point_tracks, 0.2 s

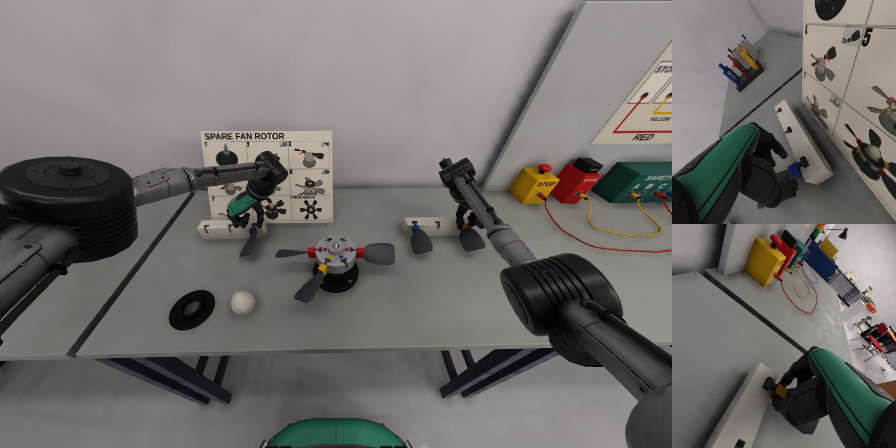R 403 6 697, 0 73 68, 100 -1 1, 3, tips 15 33 124, 16 57 126, 6 44 64, -10 42 57, -22 40 52. L -257 1 675, 0 73 68, 100 -1 1, 19, tips 15 -23 124, 15 -71 126, 6 -44 74, -10 -40 66, -21 -39 60. Base. Head 0 39. Camera 538, 0 -73 -68
0: (481.4, 193.4, 0.615)
1: (460.8, 225.1, 0.697)
2: (468.0, 225.0, 0.697)
3: (0.015, 0.033, 0.124)
4: (0.016, 0.057, 0.126)
5: (0.006, 0.044, 0.064)
6: (-0.010, 0.042, 0.057)
7: (-0.022, 0.040, 0.052)
10: (237.9, 190.2, 0.593)
11: (256.4, 223.2, 0.675)
12: (243.4, 223.3, 0.675)
13: (0.015, -0.023, 0.124)
14: (0.015, -0.071, 0.126)
15: (0.006, -0.044, 0.074)
16: (-0.010, -0.040, 0.066)
17: (-0.021, -0.039, 0.060)
base: (0.000, 0.000, 0.000)
head: (0.001, 0.681)

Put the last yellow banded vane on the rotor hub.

0: (482.2, 191.3, 0.611)
1: (461.7, 223.5, 0.693)
2: (468.1, 223.4, 0.693)
3: (0.019, 0.065, 0.109)
4: (0.023, 0.023, 0.107)
5: (0.006, 0.045, 0.063)
6: (-0.010, 0.043, 0.056)
7: (-0.022, 0.041, 0.051)
10: (237.8, 190.2, 0.593)
11: (256.4, 223.2, 0.675)
12: (243.2, 223.3, 0.675)
13: (0.015, -0.023, 0.125)
15: (0.007, -0.044, 0.074)
